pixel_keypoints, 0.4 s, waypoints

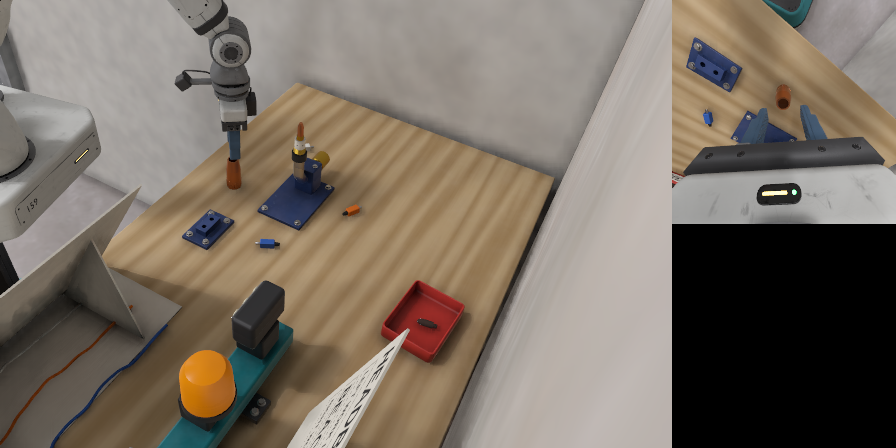R -206 -160 1199, -9 71 70, -20 -70 68, 46. Base. Camera 852, 8 -71 -70

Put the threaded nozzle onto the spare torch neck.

R395359548399444546396414544
